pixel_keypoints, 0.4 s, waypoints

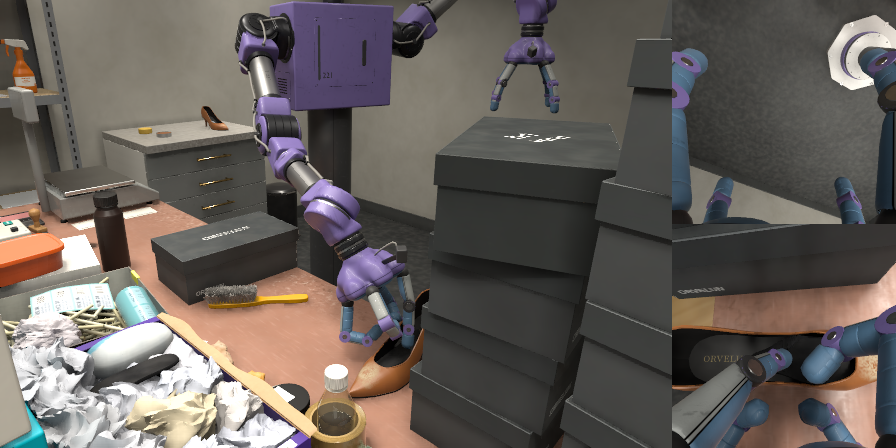R 124 211 872, 49 87 -6, -86 49 13, 15, tips 0 -1 179, 34 0 132, 0 34 132, -34 0 132. L 544 -352 1402, 0 94 35, -89 16 -43, 195, tips 0 110 179, 110 0 179, 0 -110 179, -110 0 179. Camera 1297, 0 -94 -35

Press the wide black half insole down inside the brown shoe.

R529593501569674497554685498t500501499i500500501m500500500r501500500 L690254500
